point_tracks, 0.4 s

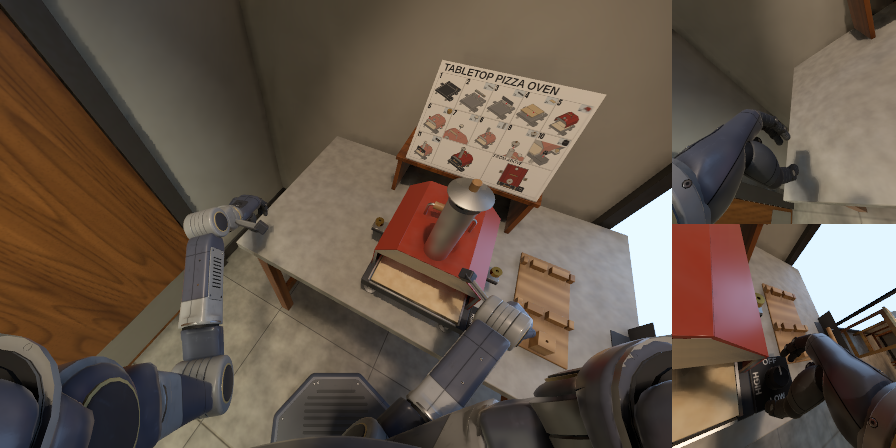R 380 247 631, 0 60 80, 94 -28 21, 72, tips 15 3 124, 24 90 125, 6 90 125, -10 41 62, -22 39 57. L -232 -11 778, 4 42 91, -17 90 -41, 39, tips 15 -20 124, 24 -74 125, 6 -74 125, -10 -41 66, -21 -39 59. Base. Head 0 53. Camera 762, 0 -60 -80
0: (517.1, 306.6, 0.535)
1: (474.3, 330.3, 0.621)
2: (504.5, 316.6, 0.640)
3: (0.015, 0.003, 0.124)
4: (0.024, 0.090, 0.125)
5: (0.006, 0.090, 0.125)
6: (-0.010, 0.041, 0.062)
7: (-0.022, 0.039, 0.057)
10: (244.5, 199.6, 0.669)
11: (255.8, 228.2, 0.766)
12: (261.5, 210.8, 0.790)
13: (0.015, -0.020, 0.124)
14: (0.024, -0.074, 0.125)
15: (0.006, -0.074, 0.125)
16: (-0.010, -0.041, 0.066)
17: (-0.021, -0.039, 0.059)
base: (0.000, 0.000, 0.000)
head: (0.001, 0.932)

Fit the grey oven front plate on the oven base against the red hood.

0: (531.4, 302.4, 0.506)
1: (484.9, 327.5, 0.593)
2: (517.4, 314.0, 0.609)
6: (-0.010, 0.041, 0.065)
7: (-0.021, 0.039, 0.059)
10: (244.5, 199.7, 0.669)
11: (255.7, 228.2, 0.766)
12: (261.4, 210.8, 0.790)
13: (0.016, -0.020, 0.124)
15: (0.006, -0.073, 0.125)
head: (0.003, 0.931)
